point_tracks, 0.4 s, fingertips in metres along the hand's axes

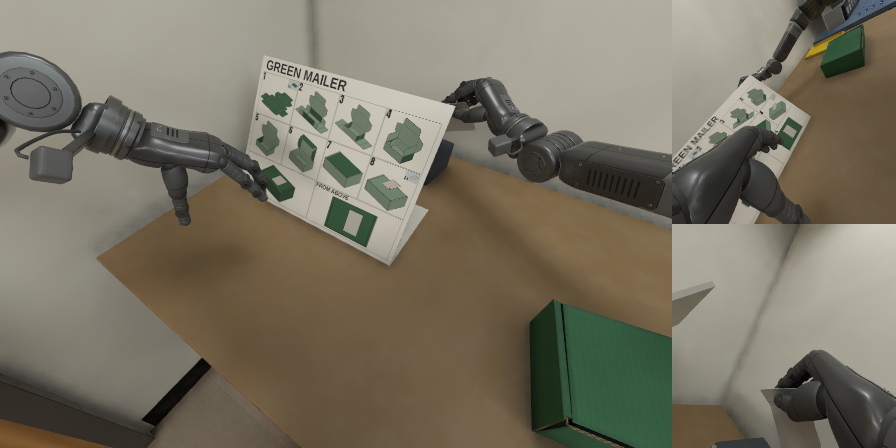R 236 -245 622, -51 -18 84, -2 -97 -22, 0, tips 16 43 124, 22 53 126, 4 51 123, -13 47 121, -28 49 109. L -168 -28 445, 13 64 75, -93 34 -13, 96, tips 15 12 123, 21 -105 124, 4 -106 126, -13 -107 122, -28 -104 102. Base. Head 0 37. Camera 1261, 0 -69 -73
0: (505.1, 95.2, 0.521)
1: (447.9, 110.5, 0.624)
2: (448.5, 100.4, 0.620)
3 thumb: (0.016, 0.043, 0.124)
4 index: (0.022, 0.053, 0.126)
5 middle: (0.004, 0.051, 0.123)
6 ring: (-0.013, 0.047, 0.121)
7 little: (-0.028, 0.049, 0.109)
10: (180.4, 134.5, 0.355)
11: (183.6, 217.4, 0.437)
12: (259.7, 191.5, 0.453)
13 thumb: (0.015, 0.012, 0.123)
14 index: (0.021, -0.105, 0.124)
15 middle: (0.004, -0.106, 0.126)
16 ring: (-0.013, -0.107, 0.122)
17 little: (-0.028, -0.104, 0.102)
base: (0.000, 0.000, 0.000)
head: (0.001, 0.645)

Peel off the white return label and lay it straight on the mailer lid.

0: (504.4, 95.3, 0.521)
1: (447.4, 110.6, 0.625)
2: (448.0, 100.5, 0.620)
3 thumb: (0.017, 0.068, 0.112)
4 index: (0.019, 0.033, 0.117)
5 middle: (0.004, 0.047, 0.121)
6 ring: (-0.012, 0.043, 0.119)
7 little: (-0.028, 0.050, 0.109)
10: (180.0, 134.7, 0.355)
11: (183.2, 217.4, 0.438)
12: (259.2, 191.6, 0.453)
14 index: (0.021, -0.105, 0.125)
15 middle: (0.004, -0.106, 0.125)
17 little: (-0.028, -0.104, 0.103)
base: (-0.001, -0.001, -0.015)
